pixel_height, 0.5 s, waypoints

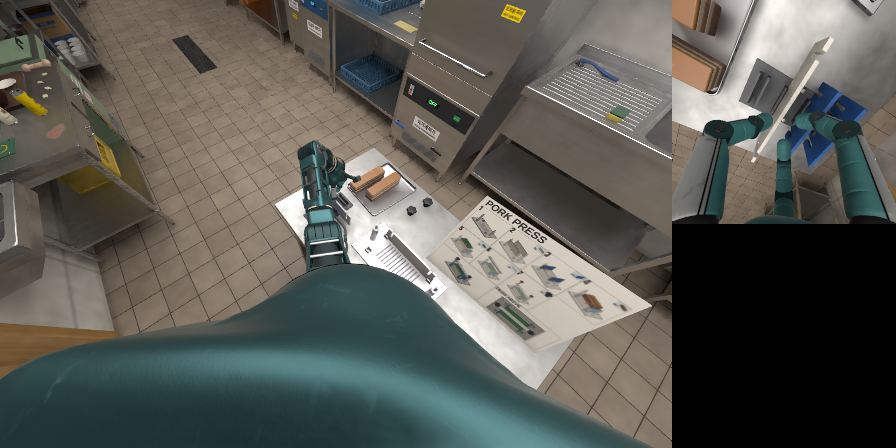R -14 699 523, -1 100 -1, -80 -1 -60, 32, tips 0 -24 152, 21 12 152, -20 12 152. Base. Camera 810, 0 88 48, 100 0 0

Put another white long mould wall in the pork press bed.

R331200058501500499501t500500499i500500500m500500500 B500500500
